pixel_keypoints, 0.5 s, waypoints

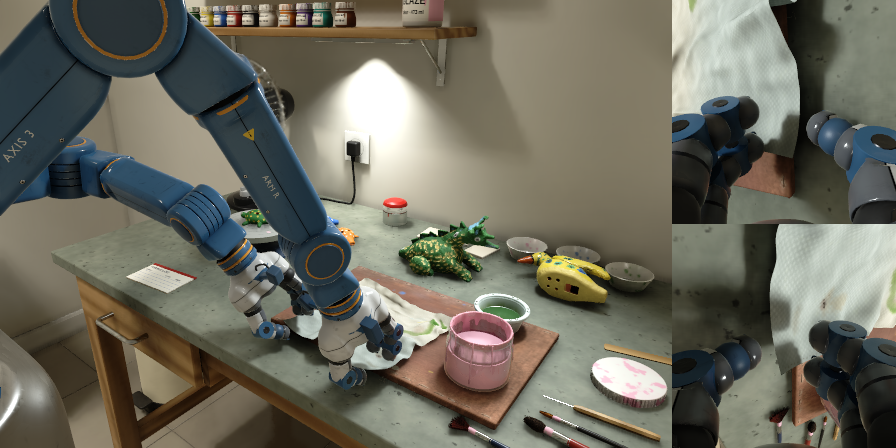R 45 189 724, 33 75 58, 63 -63 46, 30, tips 0 -27 116, 15 25 117, -15 25 117. L -75 149 835, 60 75 28, -57 65 -51, 30, tips 0 27 116, 15 -25 117, -15 -26 118. Camera 491, -1 -93 -37

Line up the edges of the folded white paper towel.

R504628505523726510539693503t500505500i500495500m500496500 L405566507446658511460631504t500494500i500505500m500505500
